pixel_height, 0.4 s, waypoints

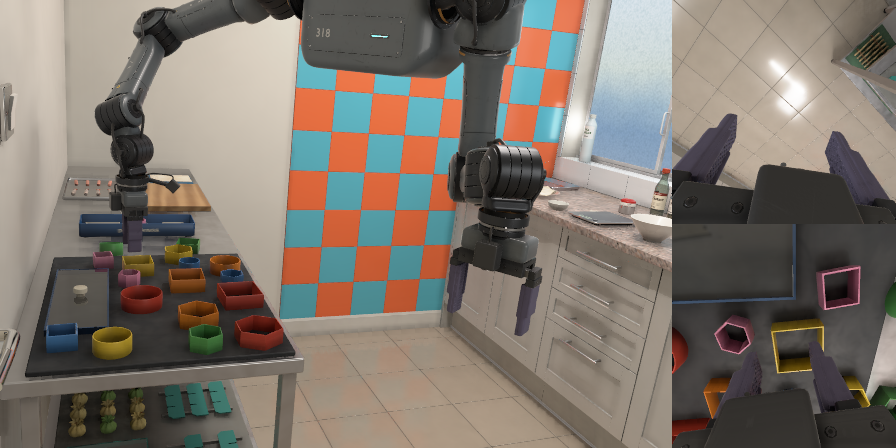R -418 437 1319, 0 100 0, -47 0 88, 51. L 250 335 826, 0 100 0, -79 0 61, 94. Base. Camera 524, 2 26 97, 100 -9 0

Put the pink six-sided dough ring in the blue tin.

R129257072500497500500 L486312190 B500500500
